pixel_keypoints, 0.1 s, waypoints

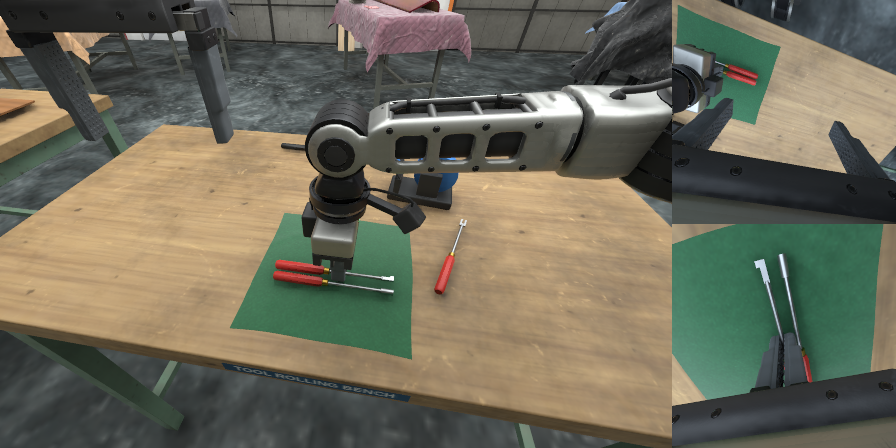R 5 69 424, 0 73 68, -16 67 -72, 4. L -162 -89 255, 0 73 68, -100 -3 3, 110. Base. Camera 1210, 0 -73 -68

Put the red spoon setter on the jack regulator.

R505478506504562501503576509 L234103492 B500500500
